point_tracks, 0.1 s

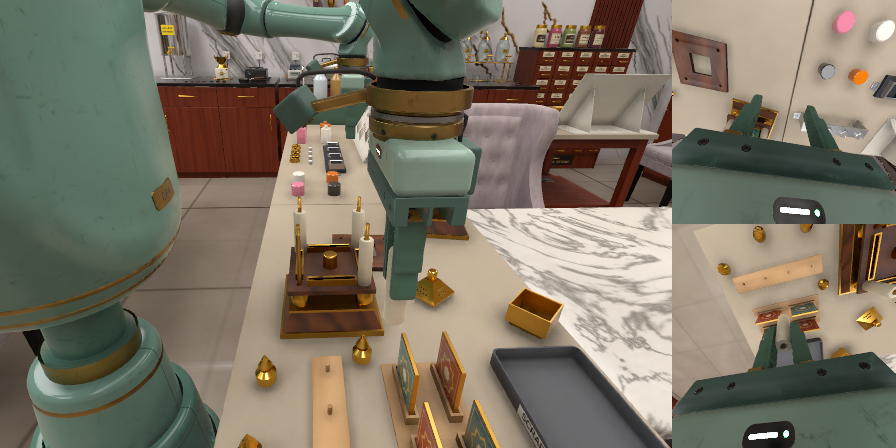R 54 43 313, -1 90 44, -7 -44 89, 19. L 33 -216 852, -1 89 45, 0 -45 89, 59. Base. Camera 386, 2 -90 -44
0: (413.2, 130.8, 0.260)
1: (403.8, 287.6, 0.296)
2: (393.7, 261.5, 0.331)
10: (350.9, 72.5, 0.798)
11: (348.6, 125.1, 0.887)
12: (349.8, 132.7, 0.817)
base: (0.000, 0.000, 0.000)

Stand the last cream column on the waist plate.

0: (375.8, 102.4, 0.285)
1: (370.4, 248.1, 0.324)
2: (365.1, 230.6, 0.354)
10: (350.9, 72.6, 0.799)
11: (348.6, 125.2, 0.888)
12: (349.8, 132.7, 0.817)
